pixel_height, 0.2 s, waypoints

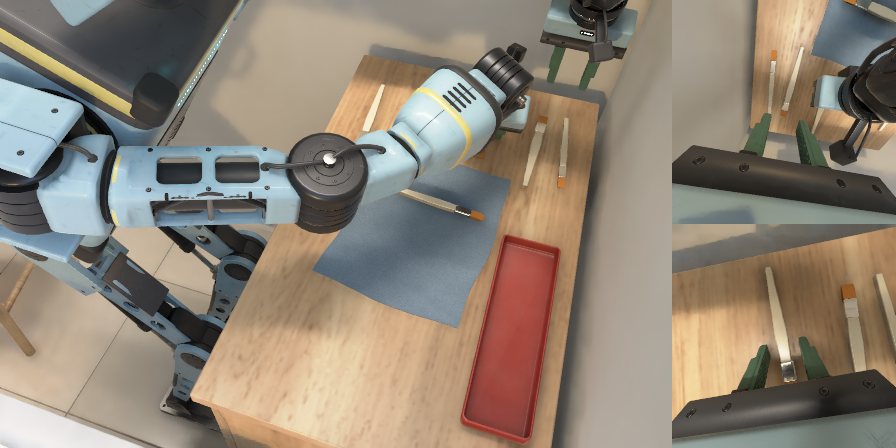R 248 756 784, 12 88 46, 97 0 -26, 41. L 342 608 741, 5 99 13, -94 0 35, 36. Base. Camera 771, -1 79 61, 100 1 0

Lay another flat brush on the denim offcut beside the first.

R483128015 L568076163500500500500
